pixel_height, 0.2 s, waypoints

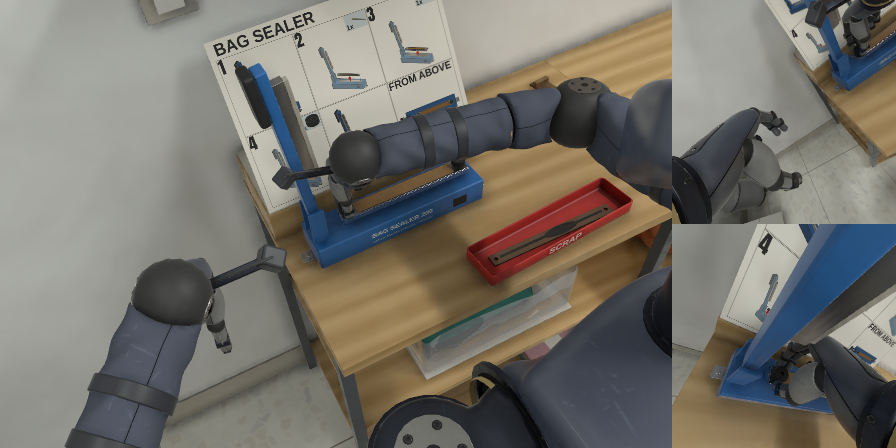R -74 720 685, -1 100 0, -18 0 98, 20, tips 14 28 124, 24 63 125, 7 63 125, -10 41 60, -21 40 54. L -237 627 411, 0 100 0, 41 0 -91, 70, tips 15 -5 124, 24 -89 125, 7 -89 125, -10 -40 66, -21 -39 60. Base. Camera 810, -9 74 66, 99 12 0

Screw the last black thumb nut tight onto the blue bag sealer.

R345203091500458499509t501497500i500505500m500505500r500500500l500500501 L216317184500500500501t500500500i500501500m500501500r500500500l500500499 B500500500
